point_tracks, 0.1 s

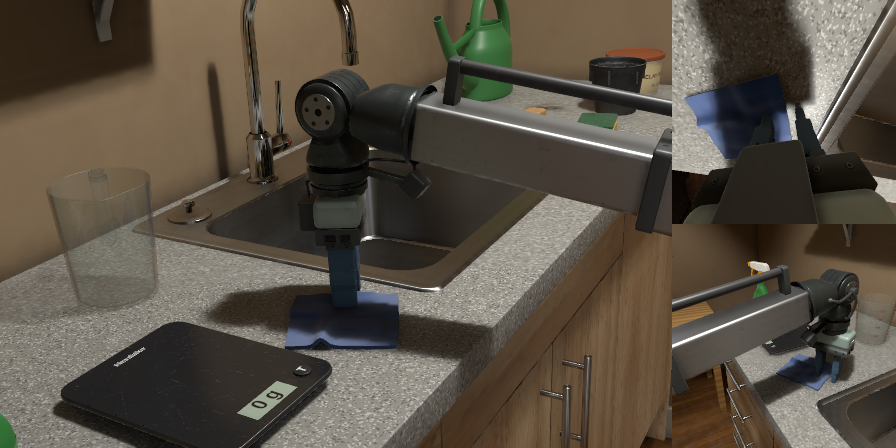R 12 75 995, 6 93 35, 11 -36 93, 32. Camera 1353, -7 -93 -36
0: (338.8, 189.9, 0.952)
1: (343.2, 297.3, 0.971)
2: (347.4, 278.0, 1.019)

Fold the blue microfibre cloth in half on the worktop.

0: (338.9, 191.7, 0.953)
1: (344.6, 292.8, 0.986)
2: (346.3, 285.2, 1.005)
